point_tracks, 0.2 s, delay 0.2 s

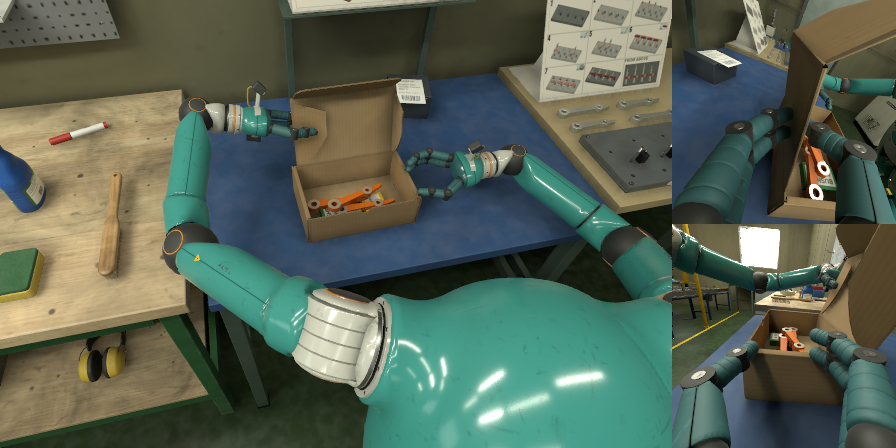R 183 -102 938, -96 20 -17, -26 -84 48, 57, tips 0 -37 146, 12 36 147, -12 36 146. L -61 -213 934, 95 4 31, 25 53 -81, 4, tips 0 24 144, 12 3 145, -12 2 145. Base. Camera 1608, 3 -63 -78
0: (466.5, 167.6, 0.959)
1: (423.6, 190.8, 0.919)
2: (411.4, 163.8, 0.957)
3: (0.000, -0.037, 0.146)
4: (0.012, 0.036, 0.147)
5: (-0.012, 0.036, 0.146)
10: (252.8, 120.6, 0.897)
11: (308.6, 128.7, 0.924)
12: (306.4, 124.8, 0.944)
13: (0.000, 0.024, 0.144)
14: (0.012, 0.003, 0.145)
15: (-0.012, 0.002, 0.145)
base: (0.000, 0.000, 0.000)

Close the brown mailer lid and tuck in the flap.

0: (465.8, 170.1, 0.965)
1: (423.1, 194.5, 0.927)
2: (410.7, 166.6, 0.965)
3: (0.000, -0.040, 0.146)
5: (-0.012, 0.035, 0.146)
10: (251.1, 121.2, 0.893)
11: (307.4, 129.6, 0.920)
12: (305.0, 125.3, 0.942)
13: (0.000, 0.026, 0.144)
14: (0.012, 0.000, 0.145)
15: (-0.012, -0.001, 0.145)
